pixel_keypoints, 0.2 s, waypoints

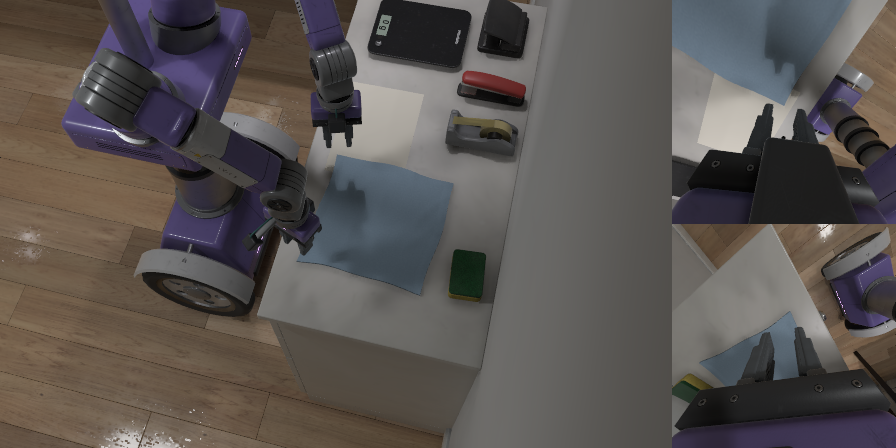R -73 33 1416, 6 43 90, -79 -53 30, 30. L 5 -173 1504, 5 50 86, -100 5 2, 30. Camera 2199, -6 -43 -90

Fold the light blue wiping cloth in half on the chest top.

R461485526479530526456519522 L501334521490386522514394517
